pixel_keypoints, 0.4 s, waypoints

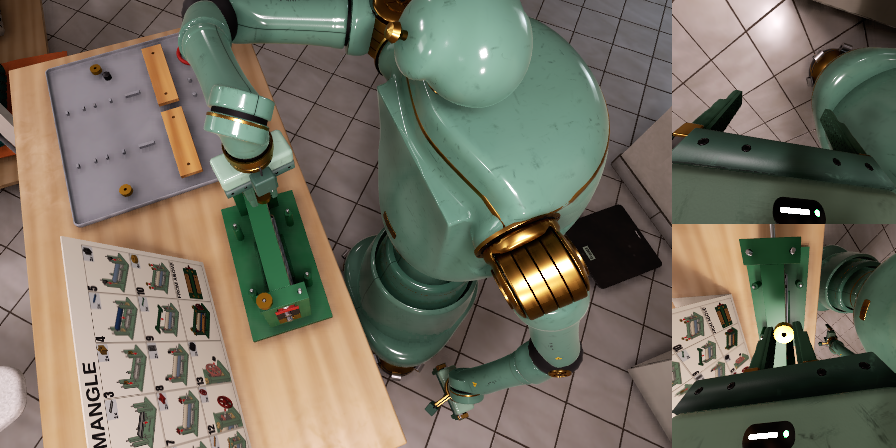R -122 -49 761, -1 41 91, 87 -44 21, 25. L 303 467 1264, -1 42 91, -35 -85 39, 110. Base. Camera 1765, 1 -42 -91

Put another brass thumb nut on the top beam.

R450520423453572435460557432 L619744500 B500500500
